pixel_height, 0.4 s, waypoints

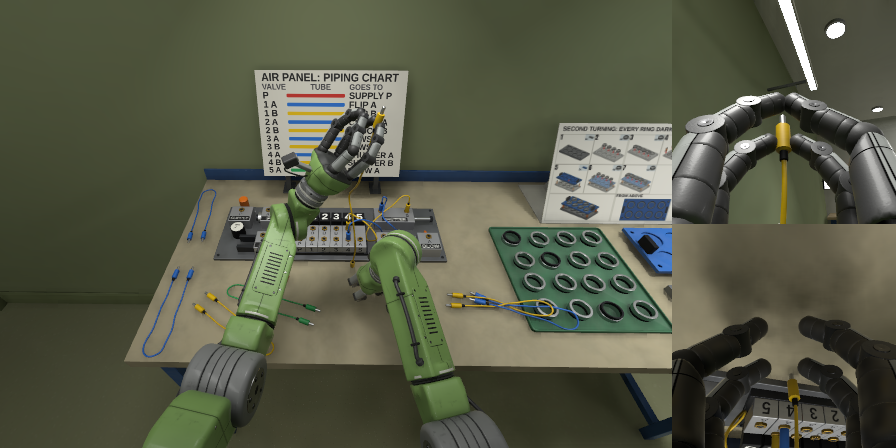R 83 703 460, -11 94 34, -95 1 -32, 22, tips 19 -19 147, 18 19 147, -18 19 146, -18 -19 147. L 52 276 504, 59 -79 16, 33 5 -94, 0, tips 18 6 146, 18 -6 146, -18 -12 147, -18 12 147. Base. Head 0 46. Camera 741, 0 72 70, 100 0 0

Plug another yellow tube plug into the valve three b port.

R354268028517507500500t500500500i500500500m500501500r500500500 L366121466t500497499i500505498m500508497r500491497 B500500500
